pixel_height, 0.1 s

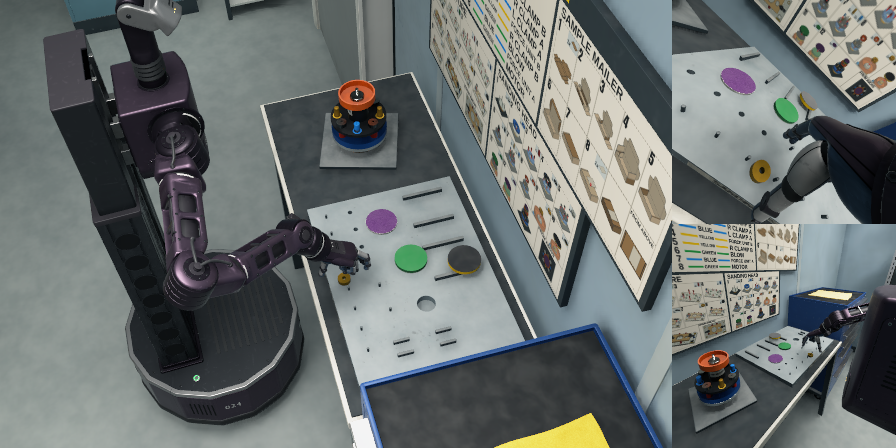R -83 1504 1069, 0 100 1, 98 0 22, 81, tips 13 -11 103, 20 88 105, 5 90 105, -8 34 59, -18 32 52. Base. Camera 1577, -5 78 62, 100 7 0

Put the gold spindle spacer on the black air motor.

R343268072t500504501i500497501m500496500r500500496l500500498 B500500500
